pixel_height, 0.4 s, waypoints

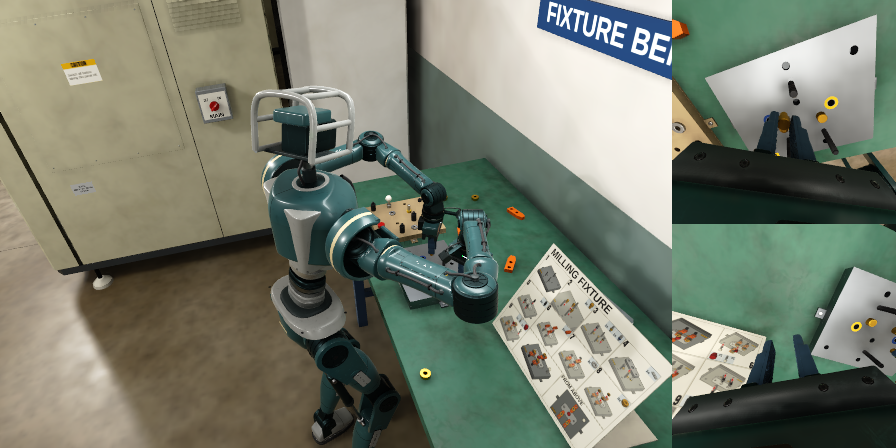R 269 923 981, 0 100 0, -66 0 75, 27. L 211 986 1223, -1 100 1, -35 0 -94, 17. Base. Camera 1085, -6 57 82, 99 11 0

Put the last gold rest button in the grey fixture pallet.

R467281163 L434258076499499499483 B500500500
